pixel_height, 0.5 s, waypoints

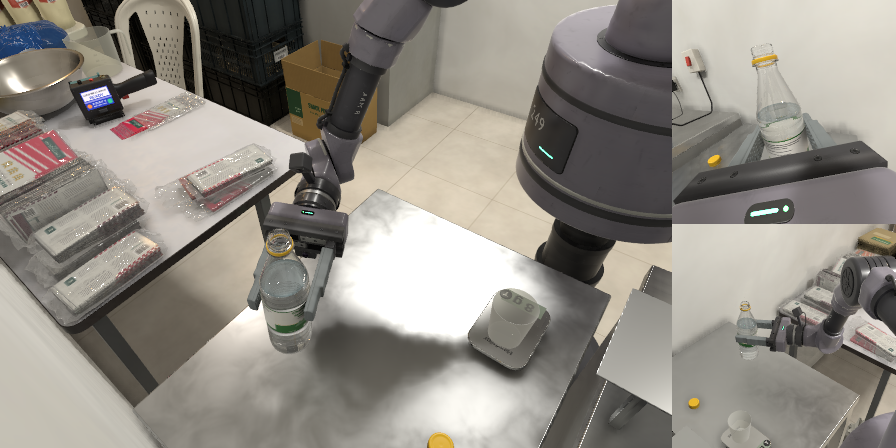R -93 447 319, -22 10 -97, -97 -7 21, 60. Camera 575, -4 70 71, 100 6 0

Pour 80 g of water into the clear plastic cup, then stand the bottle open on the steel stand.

R329291130518482531492
